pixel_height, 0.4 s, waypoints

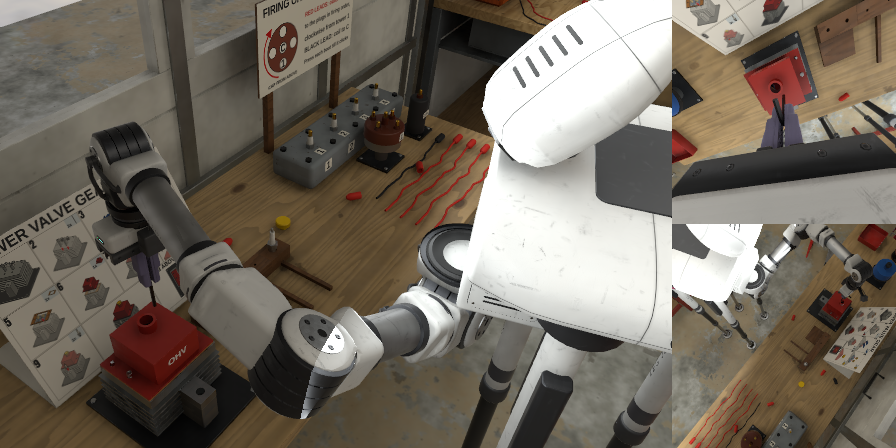R -248 671 657, 0 100 0, 70 -1 71, 4. Base. Camera 957, 3 64 76, 100 -5 0

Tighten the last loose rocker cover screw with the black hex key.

R135284287499406501496 B500500500
